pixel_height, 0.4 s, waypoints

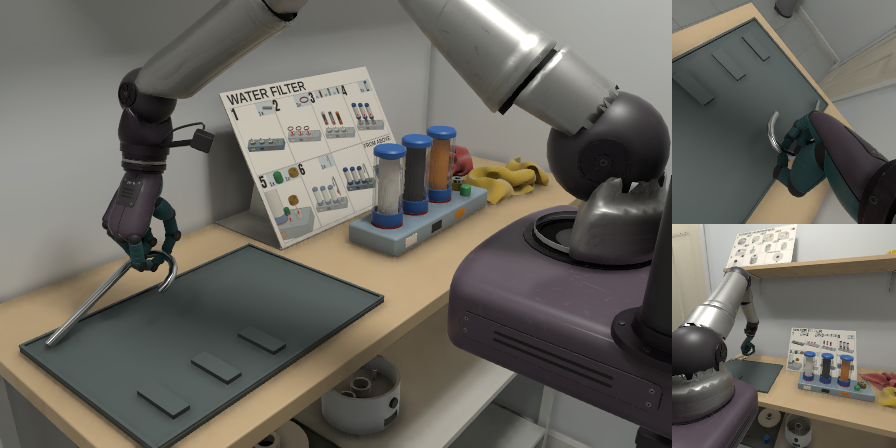R -251 404 811, 20 92 35, -45 40 -80, 0, tips 18 34 106, 19 54 109, 6 44 66, -10 40 59, -21 40 53. Base. Camera 484, 0 39 92, 100 0 0

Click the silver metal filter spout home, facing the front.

R185208160534503480500t501516490i504481486m500501497r500501498l500501498
